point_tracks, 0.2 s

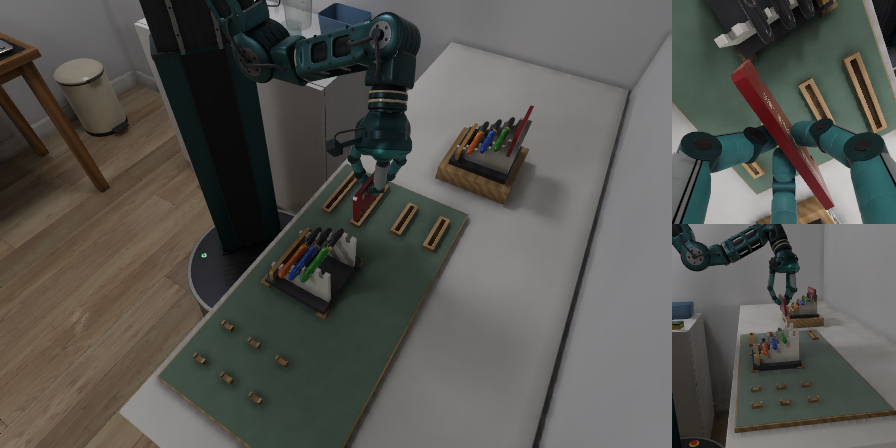R 71 -73 727, -5 61 79, 3 -79 62, 9, tips 0 -12 151, 13 8 153, -10 6 150. Base. Camera 1526, 0 -63 -77
0: (383.1, 130.4, 0.632)
1: (373.9, 188.8, 0.718)
2: (373.5, 177.1, 0.736)
3: (0.000, -0.012, 0.151)
4: (0.013, 0.008, 0.153)
5: (-0.010, 0.006, 0.150)
base: (0.000, 0.000, 0.000)

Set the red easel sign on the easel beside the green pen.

0: (377.2, 137.3, 0.614)
1: (368.0, 194.2, 0.702)
2: (367.8, 185.9, 0.714)
3: (0.000, -0.011, 0.151)
4: (0.008, 0.004, 0.150)
5: (-0.009, 0.005, 0.150)
